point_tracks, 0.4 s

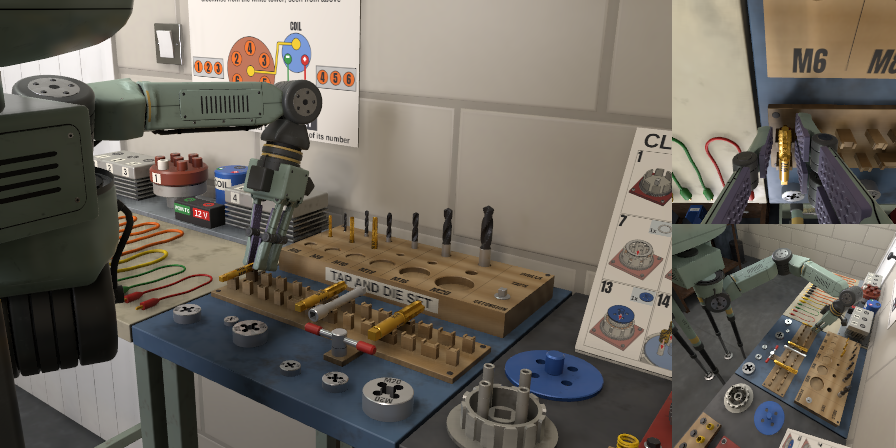R -120 51 1082, -22 98 1, 79 19 -58, 21. Base. Camera 416, 1 -95 -30
0: (275.0, 180.3, 1.081)
1: (248.5, 252.9, 1.094)
2: (267.7, 258.5, 1.070)
base: (0.000, 0.000, 0.000)

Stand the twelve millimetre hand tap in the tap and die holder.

0: (275.0, 179.8, 1.080)
1: (253.4, 253.8, 1.087)
2: (262.7, 256.5, 1.076)
